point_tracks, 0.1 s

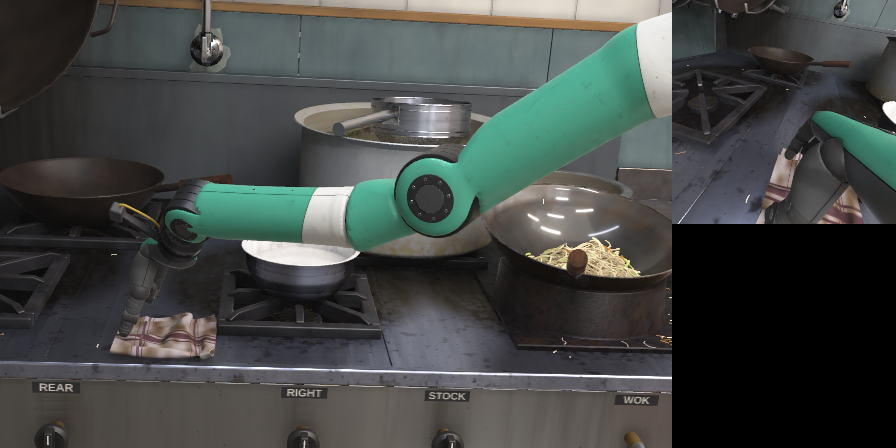R -322 138 1549, -43 87 25, -5 -30 95, 50, tips 21 10 154, 22 106 155, 9 54 93. Camera 1442, 6 -96 -29
0: (159.4, 245.1, 1.519)
1: (127.1, 319.7, 1.516)
2: (133.4, 302.5, 1.582)
3: (0.021, 0.010, 0.154)
4: (0.022, 0.106, 0.155)
5: (0.009, 0.054, 0.093)

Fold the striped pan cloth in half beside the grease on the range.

0: (159.2, 245.7, 1.517)
1: (126.9, 320.1, 1.515)
2: (133.1, 303.3, 1.579)
3: (0.021, 0.012, 0.154)
4: (0.022, 0.104, 0.155)
